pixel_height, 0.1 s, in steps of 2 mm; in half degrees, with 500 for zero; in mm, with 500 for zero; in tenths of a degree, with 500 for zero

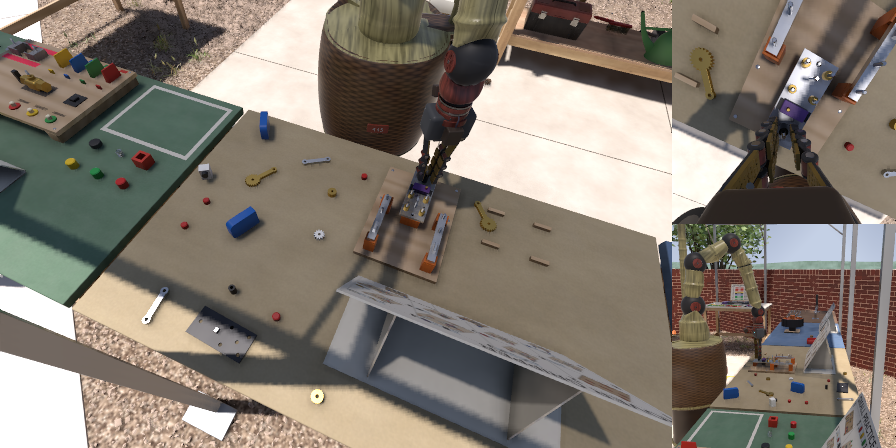R 238 583 536, 0 100 -1, -99 0 -13, 17. Base. Camera 1501, 3 83 55, 100 -4 0

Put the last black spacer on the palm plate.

R429164472 B500500500
